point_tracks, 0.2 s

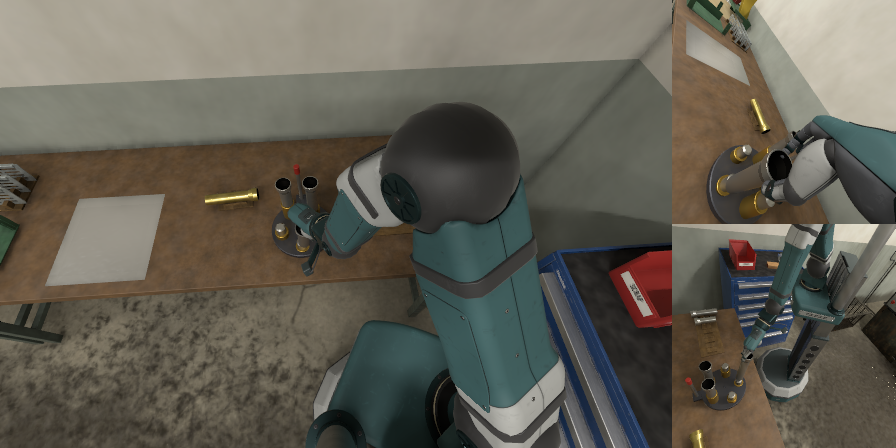R -82 9 795, -4 26 96, -66 -73 17, 26, tips 17 18 124, 15 74 126, 7 45 63. Base. Camera 1737, 0 -48 -88
0: (299.9, 212.9, 0.680)
1: (309.0, 233.1, 0.791)
2: (297.6, 220.0, 0.799)
3: (0.017, 0.018, 0.124)
4: (0.015, 0.074, 0.126)
5: (0.007, 0.045, 0.063)
base: (0.000, 0.000, 0.000)

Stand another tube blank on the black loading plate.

0: (299.1, 212.5, 0.684)
1: (306.4, 230.4, 0.797)
2: (298.8, 221.7, 0.802)
3: (0.016, 0.035, 0.121)
4: (0.017, 0.057, 0.121)
